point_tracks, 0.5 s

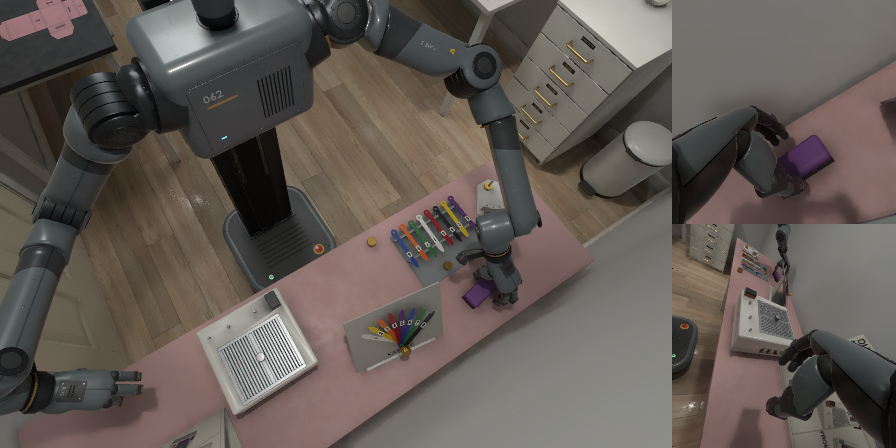R -440 318 767, -2 38 92, 100 3 1, 52, tips 17 12 124, 27 81 125, 6 81 125, -13 40 66. L 405 169 1013, -3 38 93, -64 -72 27, 60, tips 17 -9 124, 27 -85 125, 6 -85 124, -13 -40 67. Base. Camera 1043, 3 -38 -92
0: (81.0, 381.3, 0.656)
1: (98.4, 380.8, 0.767)
2: (134.4, 381.8, 0.768)
3: (0.017, 0.012, 0.124)
4: (0.027, 0.081, 0.125)
5: (0.006, 0.081, 0.125)
6: (-0.013, 0.040, 0.066)
10: (507.8, 275.4, 0.902)
11: (476.3, 275.3, 1.024)
12: (499.0, 298.4, 1.002)
13: (0.017, -0.009, 0.124)
14: (0.027, -0.085, 0.125)
15: (0.006, -0.085, 0.124)
16: (-0.013, -0.040, 0.067)
base: (0.000, 0.000, 0.000)

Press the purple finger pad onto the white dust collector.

0: (81.0, 381.4, 0.657)
1: (98.4, 380.9, 0.767)
2: (134.3, 381.9, 0.768)
4: (0.026, 0.081, 0.125)
10: (505.5, 276.8, 0.914)
11: (474.6, 276.4, 1.036)
12: (497.0, 299.5, 1.014)
13: (0.017, -0.008, 0.124)
15: (0.006, -0.086, 0.125)
